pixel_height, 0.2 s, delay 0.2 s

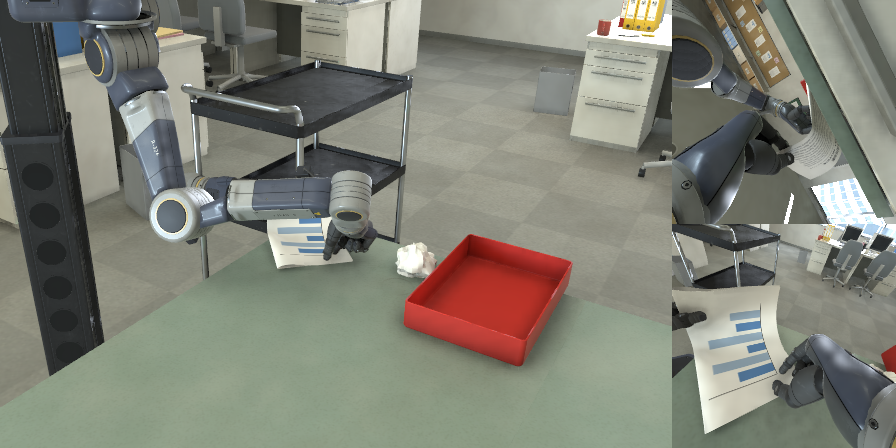R 11 616 1128, -35 91 21, 52 0 86, 4, tips 17 33 123, 16 61 124, 6 43 74, -10 40 66, -22 39 59. L -105 550 1205, 98 2 20, -20 20 96, 0, tips 15 -39 125, 19 -51 126, 6 -45 63, -10 -43 56, -22 -41 51. Camera 629, 1 44 90, 100 -3 0

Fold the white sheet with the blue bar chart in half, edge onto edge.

R331253010500500500516t496489502i499508502m500500500r500500500l500500500 L276206080530518503500t501484495i501512495m500500500r500500500l501501501
